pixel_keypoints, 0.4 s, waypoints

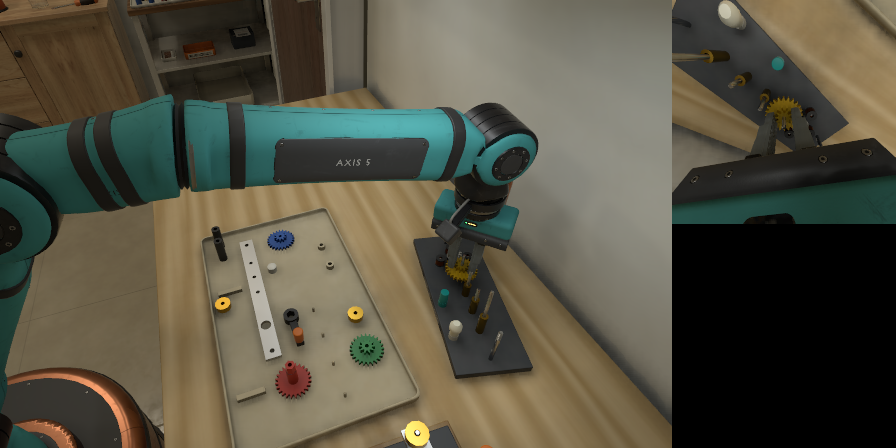R 206 62 695, 4 73 68, -88 -30 36, 22. Camera 1381, -4 -73 -69

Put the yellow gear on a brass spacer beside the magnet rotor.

R640473502643565498609547505
